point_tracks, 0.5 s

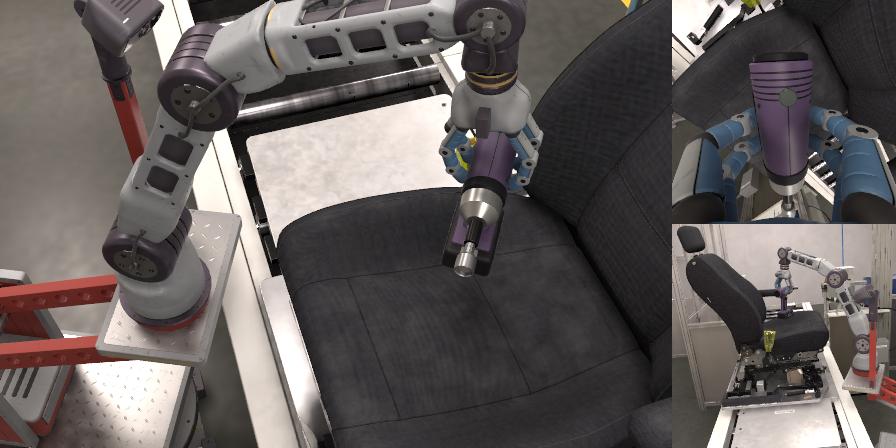R 204 -75 995, 15 63 76, 93 16 -32, 48, tips 18 -32 146, 18 32 147, -18 33 147, -18 -31 146. Base. Camera 1390, 0 -60 -80
0: (490.0, 97.2, 0.904)
1: (463.9, 162.7, 1.006)
2: (515.4, 169.9, 0.985)
3: (0.018, -0.032, 0.146)
4: (0.018, 0.032, 0.147)
5: (-0.018, 0.033, 0.147)
6: (-0.018, -0.031, 0.146)
base: (0.000, 0.000, 0.000)

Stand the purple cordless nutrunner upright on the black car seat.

0: (517.5, 140.6, 0.927)
1: (494.2, 201.5, 1.026)
2: (532.3, 212.7, 1.004)
3: (0.018, -0.005, 0.136)
4: (0.018, -0.012, 0.127)
5: (-0.018, -0.011, 0.127)
6: (-0.018, 0.014, 0.124)
